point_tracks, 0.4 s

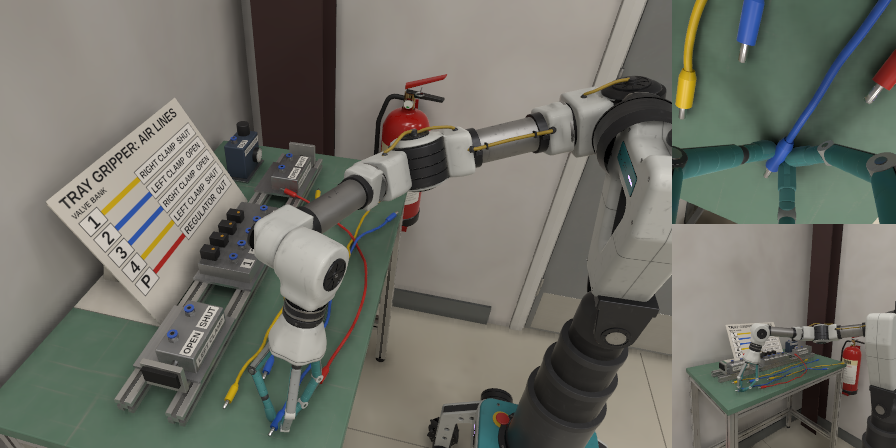R -88 311 784, -20 89 41, 90 33 -28, 5, tips 0 -14 198, 4 5 196, -4 5 197. Camera 740, 1 -78 -62
0: (292.1, 360.6, 0.734)
1: (272.9, 415.7, 0.787)
2: (286.7, 422.7, 0.780)
3: (0.000, -0.014, 0.198)
4: (0.004, 0.005, 0.196)
5: (-0.004, 0.005, 0.197)

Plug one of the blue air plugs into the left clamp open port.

0: (295.1, 349.5, 0.714)
1: (261.9, 401.9, 0.768)
2: (294.6, 416.3, 0.760)
3: (0.000, 0.016, 0.186)
4: (-0.024, -0.014, 0.179)
5: (0.024, -0.016, 0.180)
